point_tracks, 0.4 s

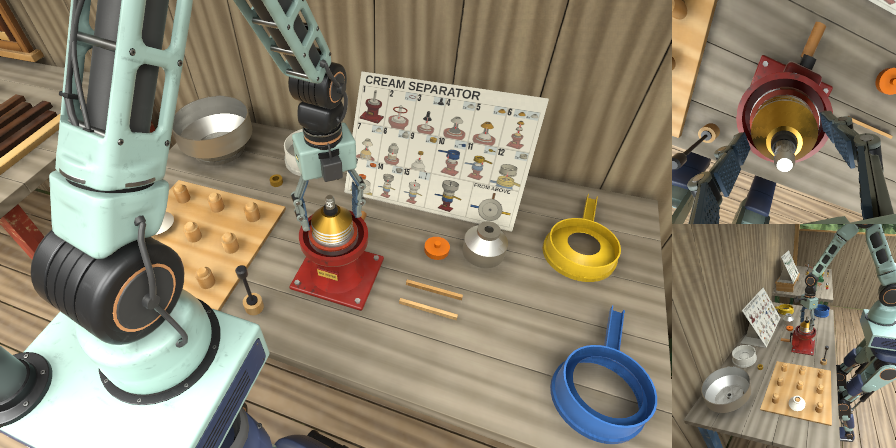R -10 -19 886, 6 68 73, 96 -25 15, 92. Base. Camera 815, -7 -68 -73
0: (325.1, 165.1, 0.799)
1: (301.9, 220.5, 0.877)
2: (357.4, 206.1, 0.895)
base: (0.000, 0.000, 0.000)

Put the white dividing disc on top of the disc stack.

0: (324.5, 161.5, 0.792)
1: (301.1, 217.7, 0.871)
2: (357.2, 203.2, 0.888)
